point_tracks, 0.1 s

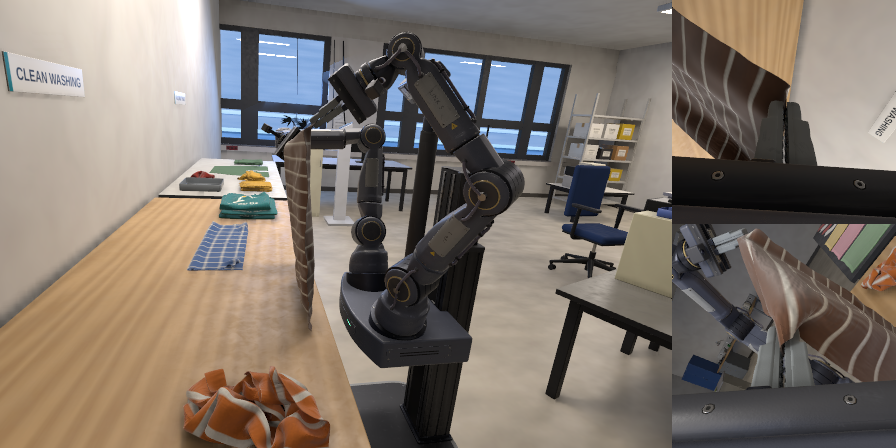R -121 -227 1134, 27 33 -90, -62 78 10, 2. L -41 -225 815, -80 49 34, -59 -73 -35, 2. Base. Camera 1318, 7 -96 -28
0: (288.6, 142.5, 1.242)
1: (297.2, 145.1, 1.133)
2: (292.8, 150.9, 1.135)
10: (361.7, 85.8, 0.774)
11: (313.0, 115.6, 0.811)
12: (319.1, 123.9, 0.818)
base: (0.000, 0.000, 0.000)

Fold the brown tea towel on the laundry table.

0: (281.7, 152.2, 1.247)
1: (289.7, 156.5, 1.139)
2: (285.7, 161.7, 1.141)
10: (350.4, 101.8, 0.777)
11: (303.8, 132.7, 0.816)
12: (309.7, 139.9, 0.823)
